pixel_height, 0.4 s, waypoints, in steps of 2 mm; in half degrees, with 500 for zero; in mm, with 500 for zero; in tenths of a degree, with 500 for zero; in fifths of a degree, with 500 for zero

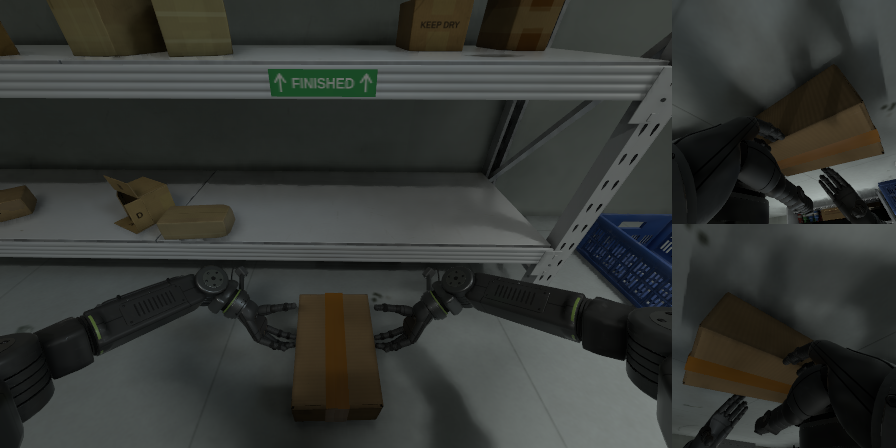R 100 551 352, -100 4 -1, 4 95 -31, 80, tips 14 -2 105, 18 85 105, 5 97 104, -10 84 102, -23 82 89. L -103 548 353, 100 4 -1, 4 -95 31, 81, tips 13 5 105, 18 -86 105, 3 -96 104, -11 -83 102, -23 -82 89. Base. Head 0 37. Camera 717, 0 60 80, 100 0 0

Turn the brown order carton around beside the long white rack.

R376322084501501503494t498500499i500496500m499487502r500498500l500499501 L292321086501499498494t500499500i499505501m500512501r500502500l500501501 B500500500
